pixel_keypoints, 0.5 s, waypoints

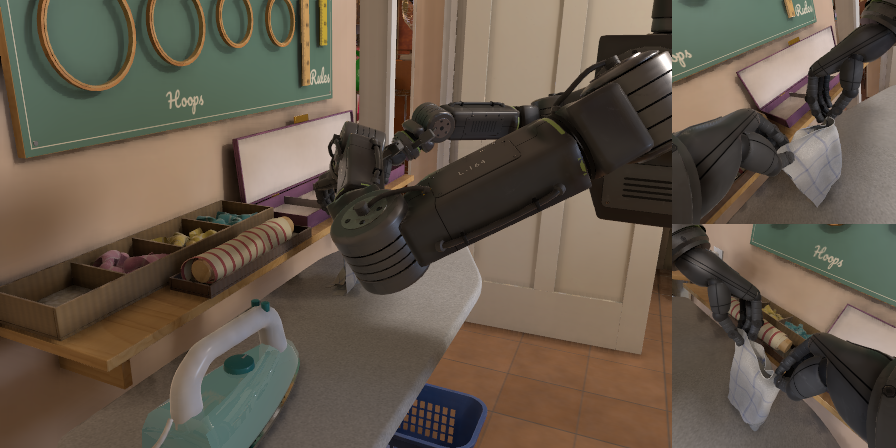R 64 -54 1169, -21 98 -3, -97 -20 9, 0, tips 14 38 102, 16 50 105, 3 49 105, -10 44 102, -24 45 92. L 20 -32 1099, 18 77 61, 62 40 -68, 0, tips 13 -37 102, 17 -49 106, 4 -48 105, -11 -42 102, -23 -44 92. Base. Camera 1366, 0 -95 -30

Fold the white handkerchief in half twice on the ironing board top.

R561401489557491490547489490t501513494i500489496m501496498r500500500l500500500 L521427495536511489529505490t502485493i500512495m500505498l499500500
